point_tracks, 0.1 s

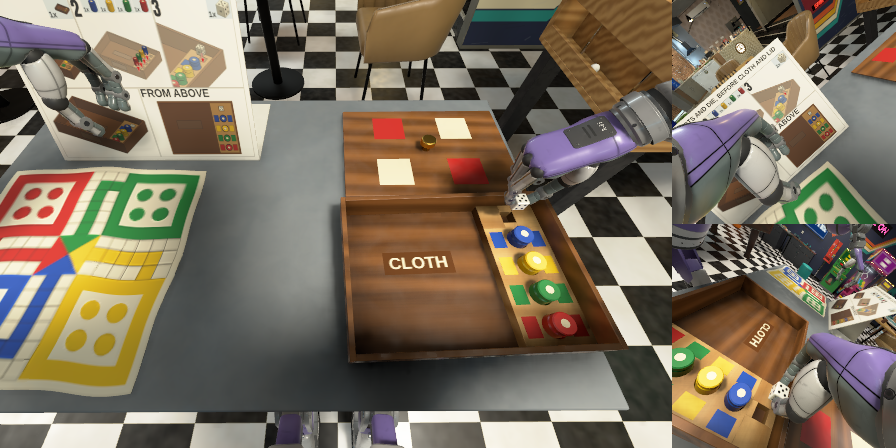R 296 -41 419, -1 50 87, -100 1 -2, 7, tips 15 31 123, 16 61 125, 7 45 62, -10 42 56. L -327 -157 374, 0 50 87, -17 85 -49, 39, tips 15 -20 124, 21 -74 125, 4 -74 125, -12 -75 122. Base. Head 0 60. Camera 428, 0 -50 -87
0: (582.1, 139.3, 0.315)
1: (528.5, 197.2, 0.420)
2: (511.6, 197.4, 0.419)
3: (0.015, 0.031, 0.123)
4: (0.016, 0.061, 0.125)
5: (0.007, 0.045, 0.062)
6: (-0.010, 0.042, 0.056)
10: (17.3, 12.6, 0.270)
11: (92.5, 127.0, 0.360)
12: (117.8, 100.0, 0.389)
13: (0.015, -0.020, 0.124)
14: (0.021, -0.074, 0.125)
15: (0.004, -0.074, 0.125)
16: (-0.012, -0.075, 0.122)
base: (0.000, 0.000, 0.000)
head: (0.002, 1.048)

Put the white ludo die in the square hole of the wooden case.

0: (577.6, 151.5, 0.335)
1: (525.9, 203.8, 0.440)
2: (514.1, 204.2, 0.439)
3: (0.016, 0.038, 0.122)
4: (0.017, 0.054, 0.123)
10: (17.3, 12.6, 0.270)
11: (92.3, 127.2, 0.360)
12: (117.8, 100.0, 0.389)
13: (0.015, -0.019, 0.124)
14: (0.021, -0.075, 0.125)
